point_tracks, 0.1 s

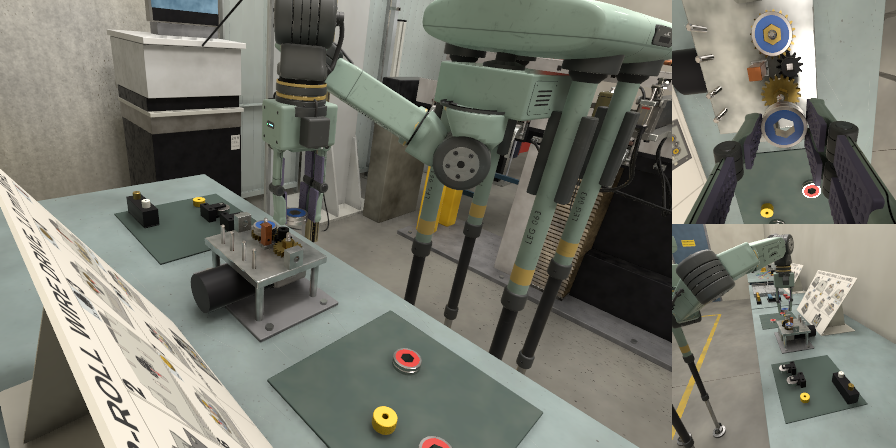R -58 -23 584, -9 90 43, 81 -19 56, 36. Base. Camera 390, 9 -90 -43
0: (298.7, 122.3, 0.533)
1: (277.1, 210.2, 0.569)
2: (310.8, 203.8, 0.600)
base: (0.000, 0.000, 0.000)

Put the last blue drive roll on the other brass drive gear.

0: (292.9, 130.0, 0.543)
1: (275.7, 214.7, 0.583)
2: (302.0, 210.2, 0.605)
